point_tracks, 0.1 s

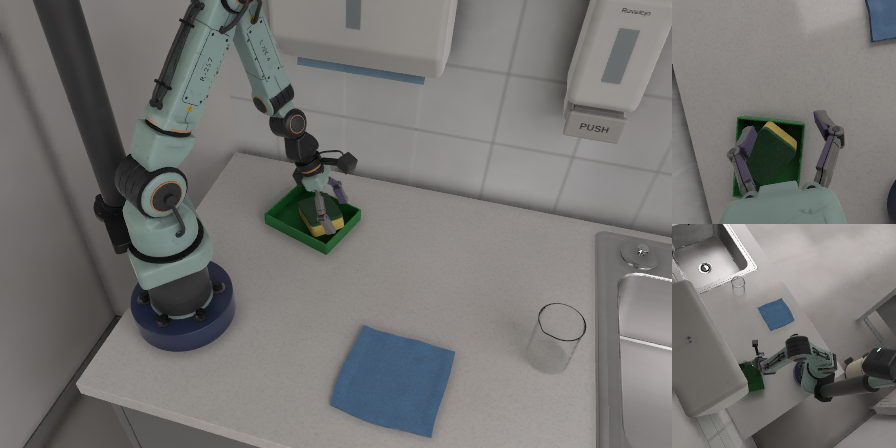R 1 -19 1095, 40 73 56, -27 68 -68, 72. Camera 839, 1 -72 -70
0: (307.9, 160.8, 1.028)
1: (342.3, 196.3, 1.126)
2: (328.5, 230.0, 1.063)

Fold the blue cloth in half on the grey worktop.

0: (336.7, 181.4, 0.968)
1: (362.4, 219.2, 1.070)
2: (349.0, 252.7, 1.014)
